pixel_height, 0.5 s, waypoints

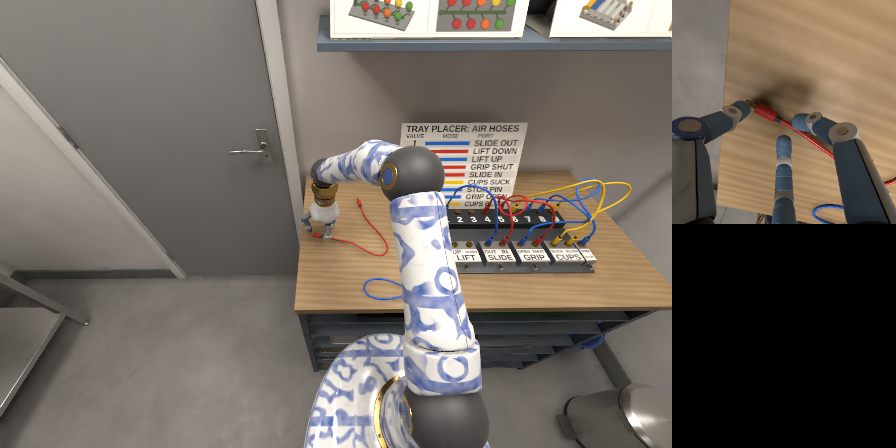R -39 704 556, -4 100 1, 97 4 -23, 41, tips 0 -49 147, 16 9 147, -15 9 147. Base. Head 0 50. Camera 736, 0 77 64, 100 0 0

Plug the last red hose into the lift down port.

R323232029501508499499t500500500i499499500m501500499
